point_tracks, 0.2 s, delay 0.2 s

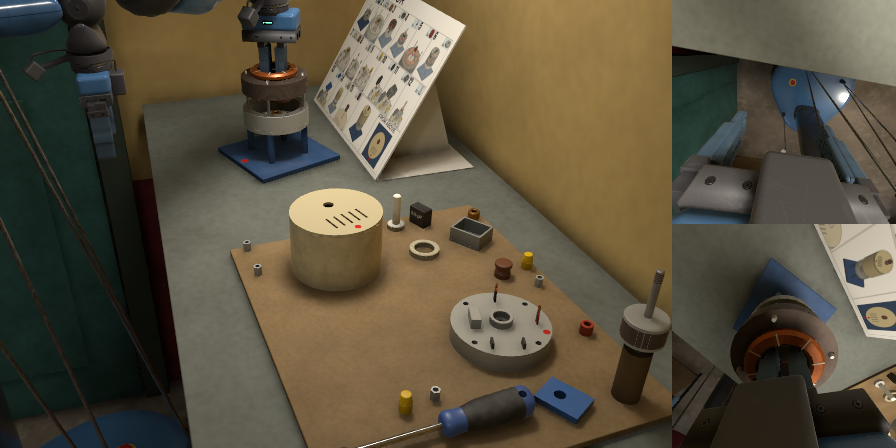R -111 -261 1226, 1 86 51, 99 7 -13, 16. L -389 -144 1150, 1 86 51, 27 49 -83, 94. Base. Camera 1406, -1 -86 -51
0: (269.6, 10.6, 1.165)
1: (264.0, 78.0, 1.228)
2: (283.2, 78.8, 1.224)
10: (91.7, 68.5, 1.088)
11: (104.8, 151.3, 1.102)
12: (105.5, 125.2, 1.197)
base: (0.000, 0.000, 0.000)

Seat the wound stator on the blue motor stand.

0: (269.6, 13.3, 1.166)
1: (257.4, 80.3, 1.231)
2: (289.9, 81.6, 1.223)
10: (90.8, 68.5, 1.087)
11: (104.0, 151.4, 1.101)
12: (104.7, 125.2, 1.196)
